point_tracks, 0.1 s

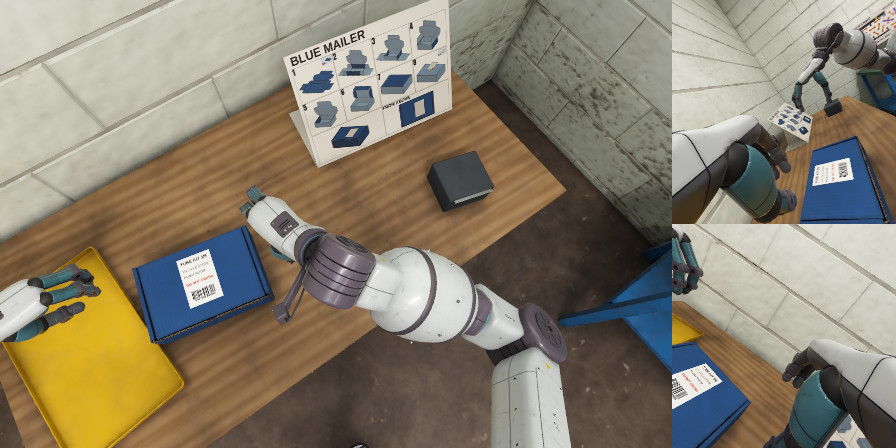R -123 15 774, -17 13 98, -63 -78 -1, 91, tips 21 3 153, 30 114 155, 6 114 154. L -463 136 734, 29 -1 96, -61 77 19, 26, tips 21 -35 153, 30 -81 155, 6 -82 155. Base. Camera 978, 0 -33 -94
0: (272.1, 223.2, 0.656)
1: (288.9, 253.6, 0.774)
2: (252.7, 208.5, 0.773)
3: (0.021, 0.003, 0.153)
4: (0.030, 0.114, 0.155)
5: (0.006, 0.114, 0.154)
10: (9.7, 312.2, 0.619)
11: (73.9, 307.0, 0.738)
12: (86.3, 288.5, 0.729)
13: (0.021, -0.035, 0.153)
14: (0.030, -0.081, 0.155)
15: (0.006, -0.082, 0.155)
base: (0.000, 0.000, 0.000)

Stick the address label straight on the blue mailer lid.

0: (294.7, 215.9, 0.654)
1: (309.7, 248.5, 0.775)
2: (264.5, 197.0, 0.766)
3: (0.021, -0.009, 0.153)
4: (0.030, 0.125, 0.155)
5: (0.006, 0.125, 0.154)
10: (1.0, 315.4, 0.608)
11: (66.3, 311.7, 0.727)
12: (80.5, 290.5, 0.718)
13: (0.021, -0.033, 0.153)
14: (0.030, -0.084, 0.155)
15: (0.006, -0.084, 0.155)
